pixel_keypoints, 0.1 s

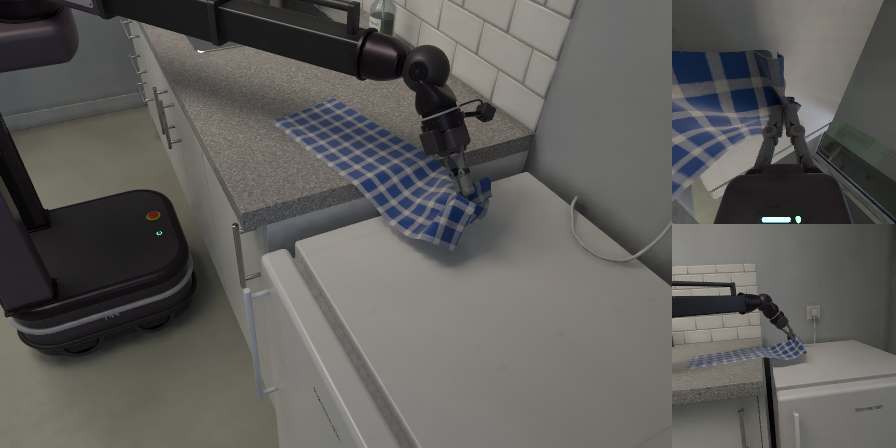R 206 -58 843, 35 92 16, 50 -4 -87, 2. Camera 1473, 3 -75 -66

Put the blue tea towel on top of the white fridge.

R604341499623448501630447506
